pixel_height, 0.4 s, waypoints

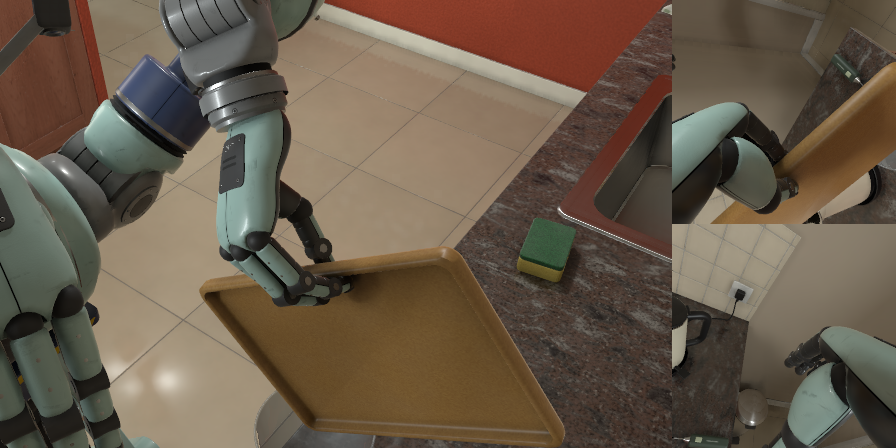R -149 346 256, 0 100 -1, 55 -1 -83, 96, tips 15 -12 123, 21 106 124, 4 106 125, -13 107 122. L 0 431 411, 69 71 -11, 40 -26 88, 0, tips 17 -40 123, 21 -56 125, 5 -54 123, -12 -55 121. Camera 787, 1 67 74, 100 -2 0

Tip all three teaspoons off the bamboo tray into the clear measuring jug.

R058368440 L308305350515501492500t501473486i499515494m499508496r500504498
